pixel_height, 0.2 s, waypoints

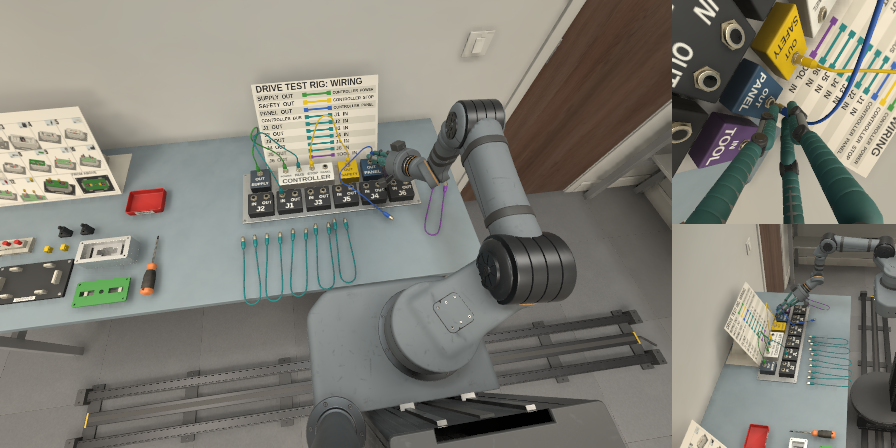R 134 824 708, -45 58 68, -88 -40 -24, 17. Base. Head -8 62. Camera 907, 0 88 47, 100 0 0

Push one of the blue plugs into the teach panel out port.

R372157080500500500484 E499500
